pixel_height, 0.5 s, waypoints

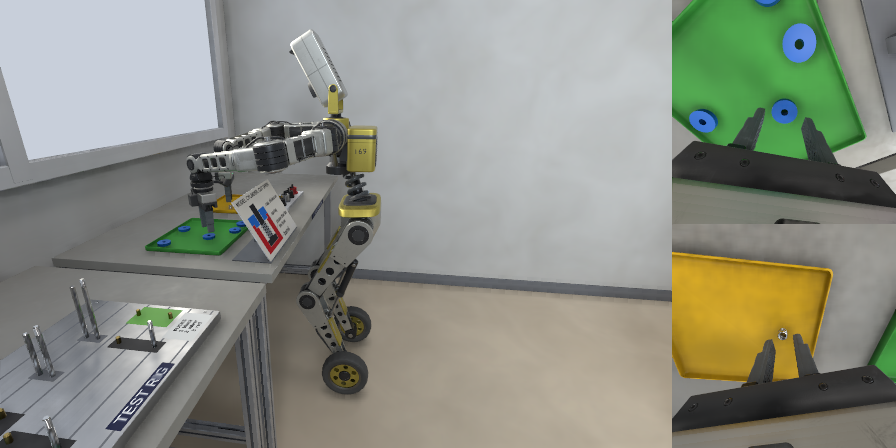R -450 398 1412, 0 100 0, 17 0 -98, 26. L -425 400 1080, 0 100 0, 60 0 -80, 52. Base. Camera 449, 0 34 94, 100 0 0

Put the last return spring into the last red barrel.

R229203024500500500500
